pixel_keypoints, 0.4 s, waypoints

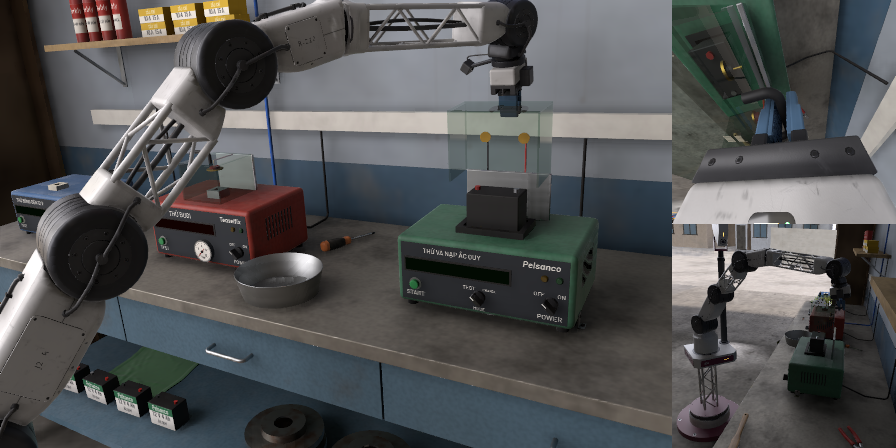R 386 -253 1307, 18 87 46, 51 -48 71, 10. Camera 1466, -7 -95 -32

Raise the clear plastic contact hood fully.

R672247504671331505674325502
